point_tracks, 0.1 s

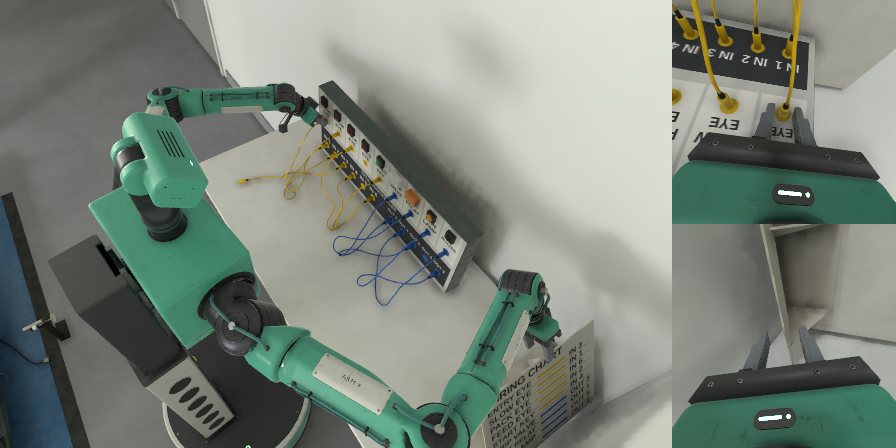R 468 288 1059, 41 75 52, -47 -31 82, 44. L -52 -370 1633, 54 15 83, -54 -70 47, 27. Base. Camera 2127, 0 -57 -82
0: (528.3, 314.3, 0.996)
1: (550.0, 355.5, 1.032)
2: (526.8, 340.7, 1.085)
10: (300.1, 106.9, 1.533)
11: (317.0, 115.1, 1.644)
12: (323.9, 122.9, 1.622)
base: (0.000, 0.000, 0.000)

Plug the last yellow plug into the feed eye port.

10: (299.5, 106.2, 1.531)
11: (316.5, 114.5, 1.641)
12: (323.3, 122.3, 1.619)
